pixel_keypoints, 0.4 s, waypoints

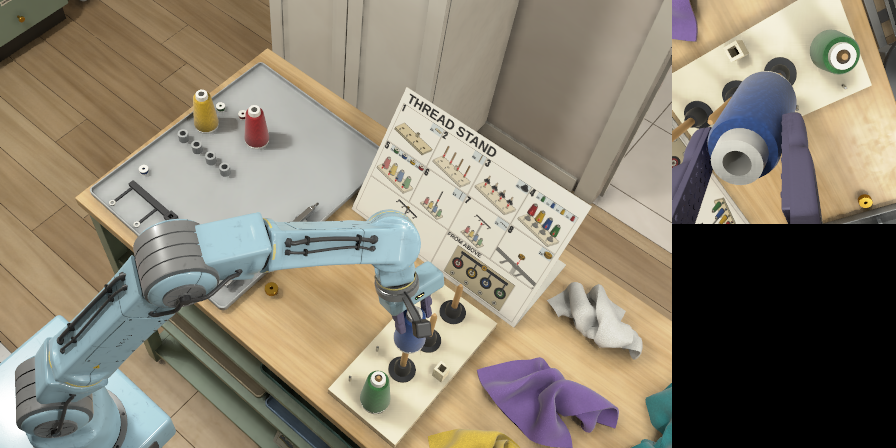R 111 166 1353, 15 73 67, -83 46 -32, 42. Base. Camera 1464, 2 -54 -84

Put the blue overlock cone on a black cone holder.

R555608548573666544549689546 B500500500
